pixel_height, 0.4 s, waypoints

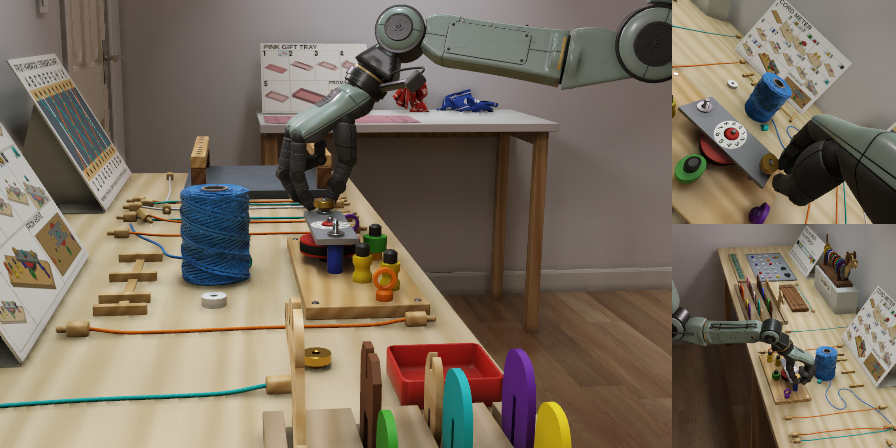R -21 236 1268, 0 100 4, -97 1 -25, 9, tips 20 44 148, 25 72 150, 8 73 149, -13 50 71. Camera 318, 0 21 98, 100 -1 0

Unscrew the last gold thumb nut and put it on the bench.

R323200082495434498498t500495501i508502500m500500500r500498509
